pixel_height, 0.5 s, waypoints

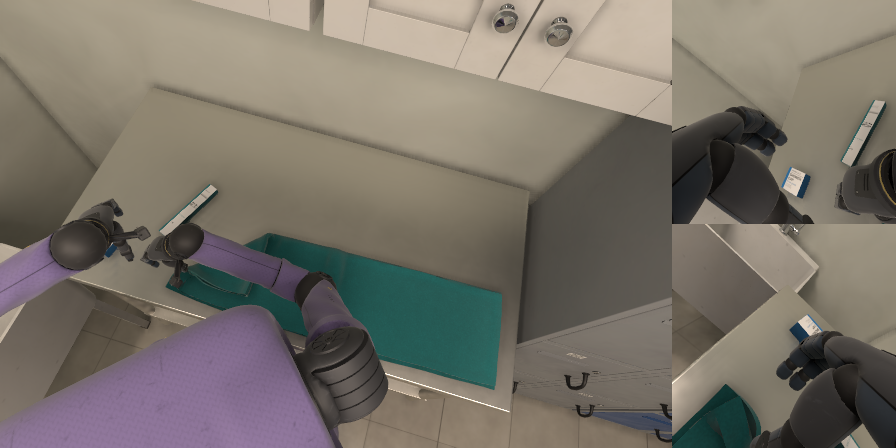R -345 963 322, 4 100 -1, -96 4 28, 56, tips 17 4 106, 26 76 106, 7 76 106. L -377 757 314, 0 100 0, 49 0 -87, 83, tips 17 11 104, 26 -92 107, 7 -92 107. Camera 1034, 6 91 42, 100 -7 0

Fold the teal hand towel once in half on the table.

R247264094508500531501t500500500i500500500m500500499 L120233277500500500500
